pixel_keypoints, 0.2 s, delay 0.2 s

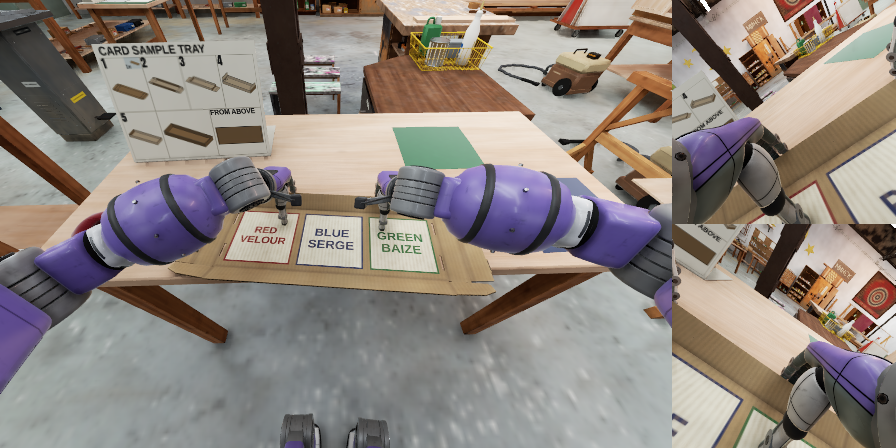R 113 -46 559, 1 48 88, 5 -88 48, 78, tips 16 -12 123, 23 75 128, 2 86 130, -14 74 124. L -123 -58 567, 2 48 88, -6 88 -47, 76, tips 17 9 123, 25 -79 129, 3 -84 130, -16 -77 124. Base. Camera 1274, 0 -62 -78

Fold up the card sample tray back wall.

R553430505544495519543453499t502505501i500498500m500501499r500498499 L439424503449489518454448498t501495502i499505500m499500500r501504499 B500500500
